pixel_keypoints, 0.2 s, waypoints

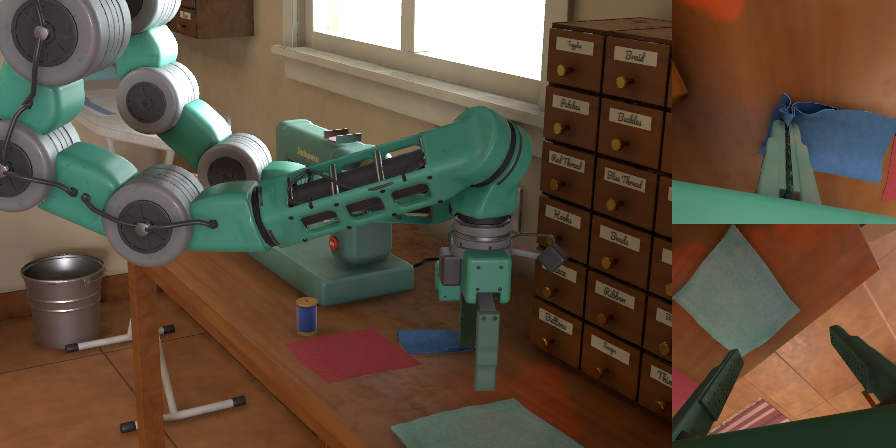R 161 153 1172, 0 96 29, 3 29 -96, 104. L 216 195 1631, 3 95 30, -100 4 -5, 2. Base. Camera 659, 0 -96 -29

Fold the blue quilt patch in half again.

R642549500629665500646732500 L623570497627674499637671498 B500500500
